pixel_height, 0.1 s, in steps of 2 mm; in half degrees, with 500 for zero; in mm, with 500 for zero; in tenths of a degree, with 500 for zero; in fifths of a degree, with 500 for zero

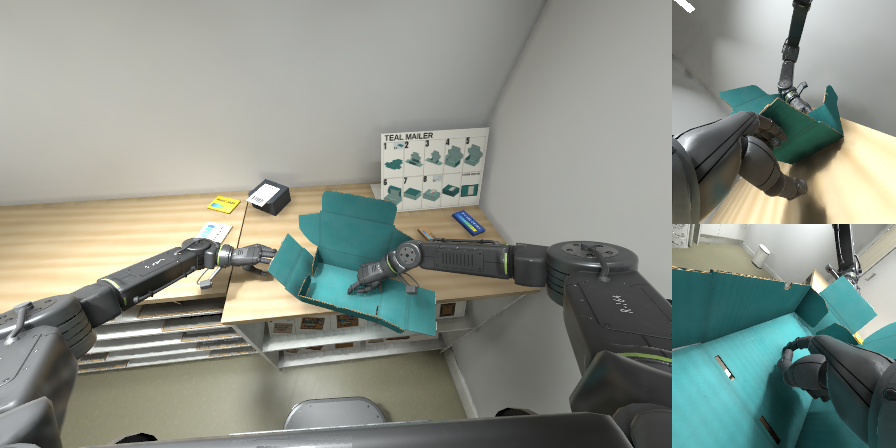R 93 644 310, -3 100 0, -100 -3 0, 0, tips 28 65 79, 24 92 102, 4 33 54, -9 32 49, -18 31 46. L -189 582 343, 60 80 4, -80 60 -6, 56, tips 13 -5 105, 18 -73 105, 3 -73 105, -10 -74 102, -23 -74 92. Base. Head -3 48. Camera 1511, 0 74 67, 100 0 0

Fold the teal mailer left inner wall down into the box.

R366290429500498496500t500500500i501483505m500500500r500501500l500500501 L279266472500509501501t500500500i500500500r500500500l500499499 B500500500 E499500
